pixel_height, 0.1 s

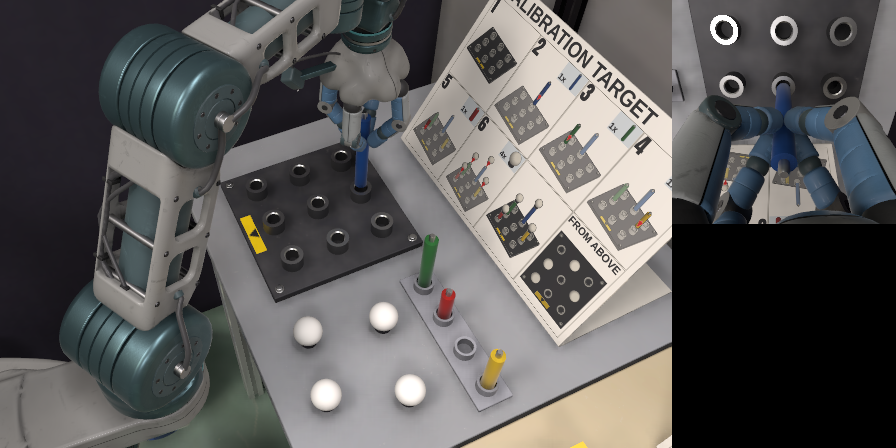R 32 678 670, 0 100 1, 34 -1 94, 11, tips 0 -14 156, 14 0 157, 0 16 157, -16 0 157. Base. Camera 823, 0 80 61, 100 1 0

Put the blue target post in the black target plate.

R361135140500500500490t500525484i459502466m499457464r543502464 B500500500
